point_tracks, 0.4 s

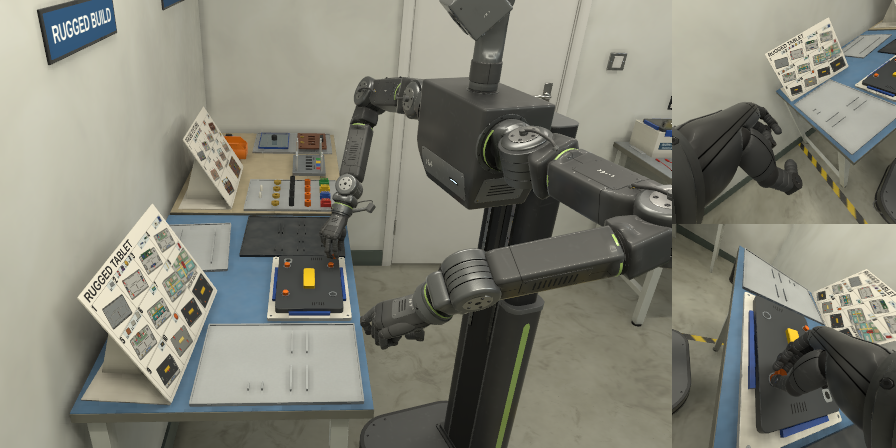R 0 89 1597, -1 92 39, -50 33 -80, 7, tips 12 28 104, 19 44 104, 4 51 105, -8 36 47, -18 35 43. L 91 185 891, 1 71 71, 99 8 -9, 26, tips 13 -13 90, 13 -66 92, 6 -36 62, -8 -34 55, -18 -32 50. Base. Camera 875, 3 -89 -46
0: (335.5, 215.5, 1.551)
1: (337.3, 251.9, 1.608)
2: (332.7, 255.3, 1.586)
3: (0.012, 0.028, 0.104)
4: (0.019, 0.044, 0.104)
5: (0.004, 0.051, 0.105)
6: (-0.008, 0.036, 0.047)
7: (-0.018, 0.035, 0.043)
10: (396.1, 290.8, 0.806)
11: (404.8, 337.7, 0.889)
12: (376.8, 334.9, 0.893)
13: (0.013, -0.013, 0.090)
14: (0.013, -0.066, 0.092)
15: (0.006, -0.036, 0.062)
16: (-0.008, -0.034, 0.055)
17: (-0.018, -0.032, 0.050)
base: (0.000, 0.000, 0.000)

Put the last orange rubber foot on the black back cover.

0: (335.8, 225.1, 1.500)
1: (336.9, 263.0, 1.553)
2: (332.3, 265.4, 1.539)
3: (0.011, 0.035, 0.102)
5: (0.004, 0.045, 0.102)
6: (-0.008, 0.036, 0.048)
10: (396.3, 290.9, 0.806)
11: (404.8, 337.7, 0.889)
12: (377.0, 334.9, 0.893)
14: (0.014, -0.065, 0.092)
16: (-0.008, -0.035, 0.055)
17: (-0.018, -0.033, 0.049)
